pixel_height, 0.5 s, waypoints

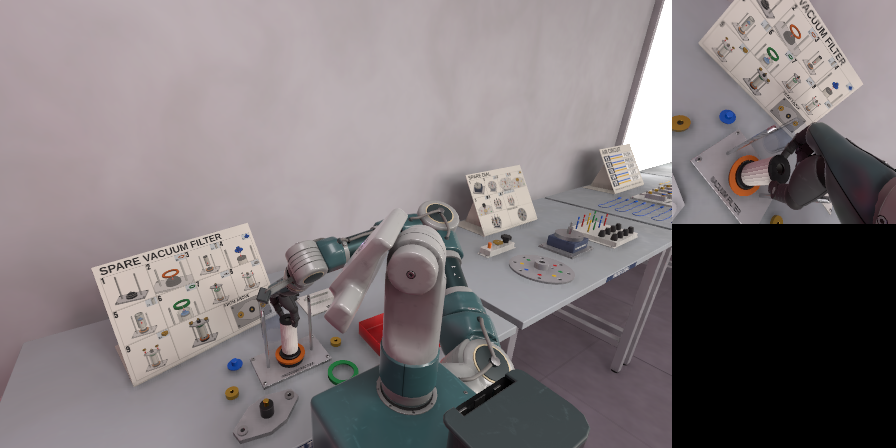R -128 523 699, 11 99 11, -72 1 70, 22, tips 15 20 124, 15 70 125, 6 45 63, -10 42 56, -22 42 51. Base. Camera 657, -1 37 93, 100 2 0

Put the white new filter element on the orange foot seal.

R287317132500500500502t500498500i500502500m500500500r500499500l500500500 B500500500
